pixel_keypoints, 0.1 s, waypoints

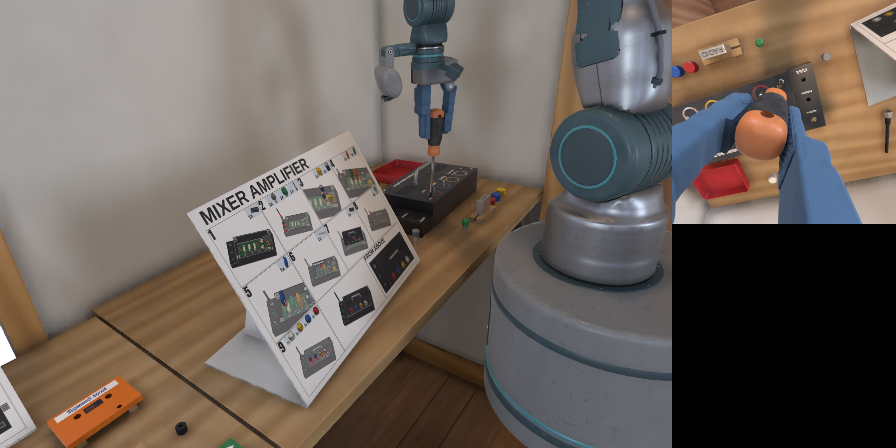R 198 -201 980, 7 90 43, -94 20 -27, 31. Base. Camera 1282, -7 -90 -43

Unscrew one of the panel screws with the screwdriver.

R591278492592361502587368482 B500500500
